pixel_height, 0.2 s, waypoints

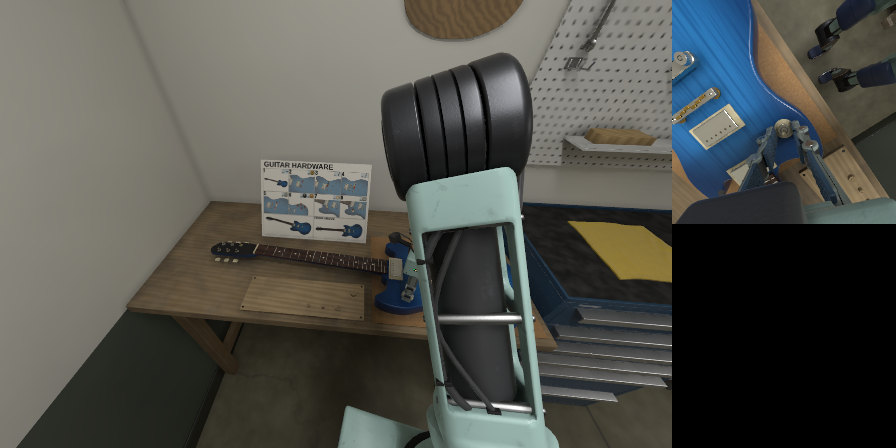R 215 614 388, 0 100 0, -46 0 -89, 27. Base. Head 15 42. Camera 688, 0 67 74, 100 0 0

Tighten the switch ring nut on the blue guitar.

R408290074500400500500 B500500500
